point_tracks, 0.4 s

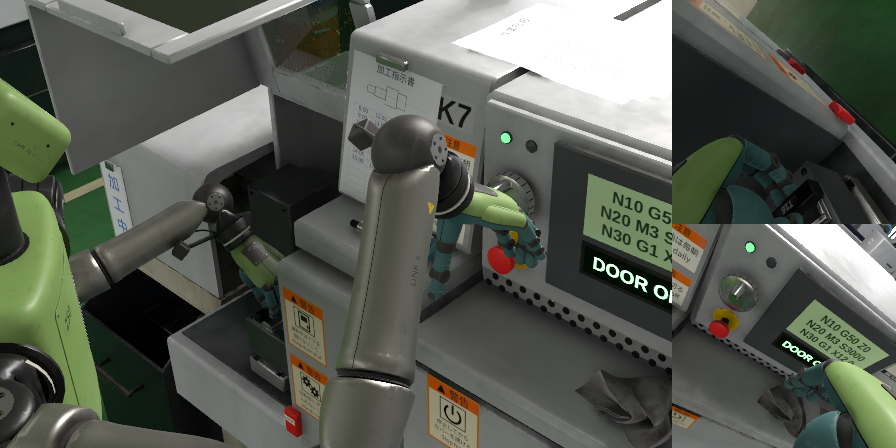R 159 51 1124, 6 84 54, 81 -35 46, 96, tips 15 -12 123, 21 106 124, 4 106 125, -13 107 122, -28 104 102. L -119 152 1826, 21 74 64, -69 -36 63, 10, tips 16 -34 124, 24 -60 125, 7 -60 125, -10 -43 56, -22 -42 51. Camera 1934, -6 -84 -54
0: (476.9, 176.5, 1.059)
1: (435.8, 287.8, 1.098)
2: (512.5, 249.4, 1.151)
3: (0.015, -0.012, 0.123)
4: (0.021, 0.106, 0.124)
5: (0.004, 0.106, 0.125)
6: (-0.013, 0.107, 0.122)
7: (-0.028, 0.104, 0.102)
10: (253.6, 259.2, 1.749)
11: (265.1, 302.4, 1.836)
12: (275.9, 309.2, 1.817)
13: (0.016, -0.034, 0.124)
14: (0.024, -0.060, 0.125)
15: (0.007, -0.060, 0.125)
16: (-0.010, -0.043, 0.056)
17: (-0.022, -0.042, 0.051)

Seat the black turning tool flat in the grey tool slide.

0: (476.9, 176.6, 1.059)
1: (435.7, 287.8, 1.097)
2: (512.5, 249.4, 1.151)
10: (254.8, 264.9, 1.757)
11: (268.1, 308.7, 1.841)
12: (275.1, 313.2, 1.828)
13: (0.017, -0.057, 0.115)
14: (0.022, -0.049, 0.121)
15: (0.006, -0.049, 0.120)
17: (-0.021, -0.041, 0.052)
